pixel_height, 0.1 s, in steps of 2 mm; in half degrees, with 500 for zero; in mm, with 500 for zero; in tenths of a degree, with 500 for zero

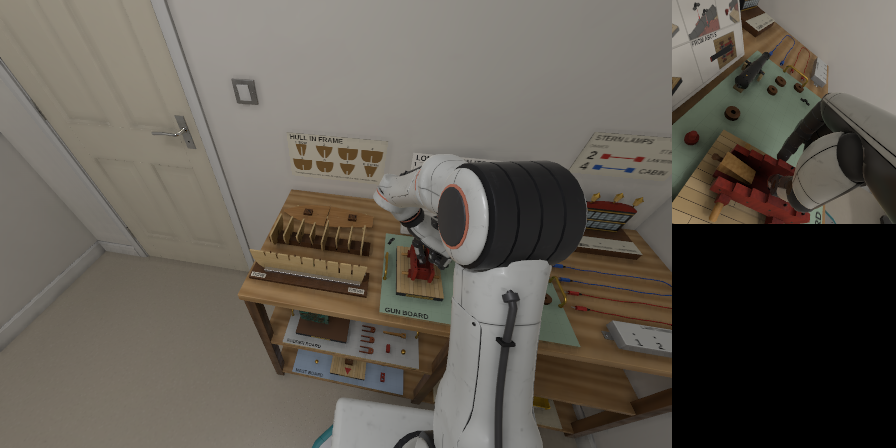R 291 662 525, 5 100 -1, 97 -5 -22, 8, tips 21 46 176, 22 89 178, 9 62 98, -14 59 87, -31 57 79. Base. Camera 1538, 0 70 72, 100 0 0

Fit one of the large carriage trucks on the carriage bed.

R430257444503500500510t501491500i499507500m499501504r500500503l501500502 B500500500
